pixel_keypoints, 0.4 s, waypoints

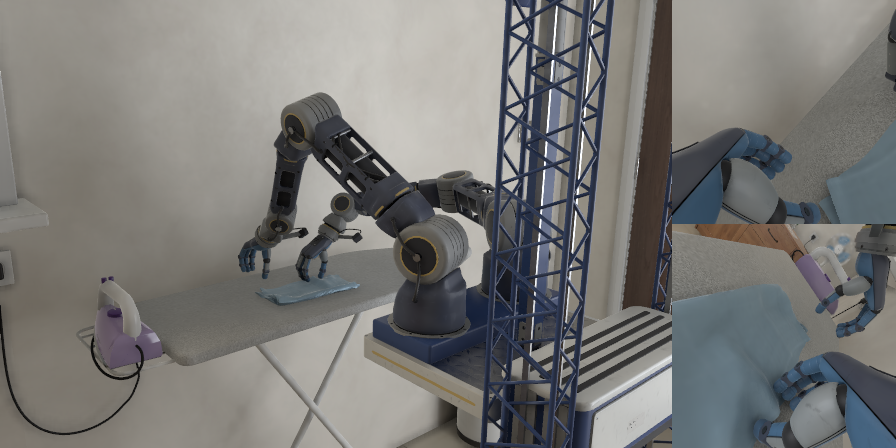R -64 149 1834, -5 96 28, -83 12 -55, 32, tips 12 17 104, 17 60 105, 3 63 105, -11 59 102. L -209 125 1721, -7 94 32, 68 28 -68, 47, tips 13 -10 105, 17 -69 106, 3 -69 105, -10 -69 102. Camera 1498, 0 -97 -25

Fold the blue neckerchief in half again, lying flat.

R477518498480577495470581501t501512499i500494500m500495500r500497500 L423505500430575498413561502t500500500i500500500m500500500r500500500
